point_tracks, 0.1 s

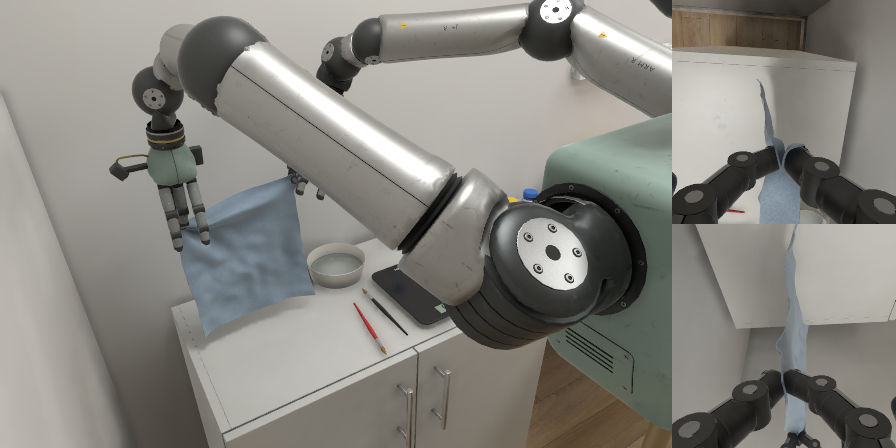R -80 -99 970, -39 87 30, 45 47 -76, 0, tips 0 -7 146, 23 78 145, 0 6 148, -23 77 145. L -282 -10 894, -2 85 53, -47 -48 74, 0, tips 0 9 145, 23 -77 145, 0 -7 147, -23 -78 145. Camera 1510, -5 -87 -49
0: (317.5, 115.8, 0.934)
1: (292.2, 170.7, 0.978)
2: (296.2, 174.7, 0.963)
3: (0.000, -0.007, 0.146)
4: (0.023, 0.078, 0.145)
5: (0.000, 0.006, 0.148)
6: (-0.023, 0.077, 0.145)
10: (169.0, 157.0, 0.831)
11: (178.5, 215.1, 0.902)
12: (181.1, 220.3, 0.887)
13: (0.000, 0.009, 0.145)
14: (0.023, -0.077, 0.145)
15: (0.000, -0.007, 0.147)
16: (-0.023, -0.078, 0.145)

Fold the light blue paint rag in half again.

0: (321.0, 125.3, 0.941)
1: (296.4, 179.8, 0.985)
2: (300.4, 183.8, 0.970)
3: (0.000, 0.013, 0.135)
5: (0.000, -0.024, 0.130)
6: (-0.023, 0.078, 0.145)
10: (171.0, 168.4, 0.834)
11: (180.4, 225.7, 0.904)
12: (183.2, 231.0, 0.889)
13: (0.000, -0.008, 0.136)
14: (0.023, -0.078, 0.144)
15: (0.000, 0.019, 0.132)
16: (-0.023, -0.077, 0.145)
